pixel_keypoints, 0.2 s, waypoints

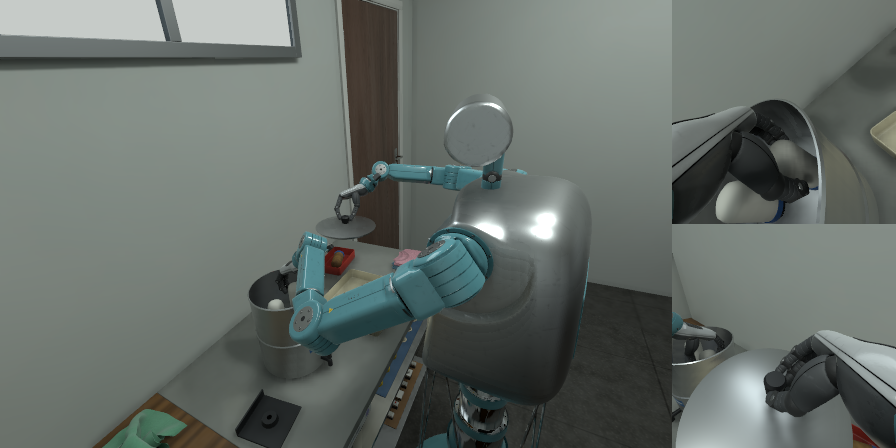R 36 -26 1226, -15 97 -17, -97 -11 23, 22, tips 15 27 124, 21 67 125, 4 60 125. L -131 218 1070, 10 91 41, 87 13 -48, 57, tips 15 -10 124, 21 -83 125, 4 -83 125. Base. Camera 851, -9 -91 -41

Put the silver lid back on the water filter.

R513443500512489501505487499t501510498i499495499m500497499 L454551501469594527449602474t500495500i500504500m501504500 B500500500
